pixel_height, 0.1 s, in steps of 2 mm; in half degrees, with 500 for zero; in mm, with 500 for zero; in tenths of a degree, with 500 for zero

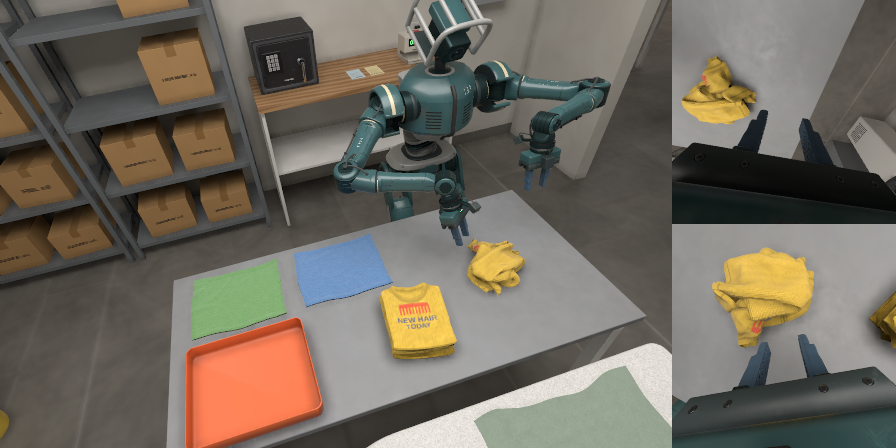R 326 903 878, 31 93 -21, -59 1 -81, 40. L 577 807 1003, 4 99 -15, 96 0 29, 45. Base. Camera 1818, -6 68 73, 100 9 0

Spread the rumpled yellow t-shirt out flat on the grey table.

R463241450497494497500 L529187499499500499500 B500500500
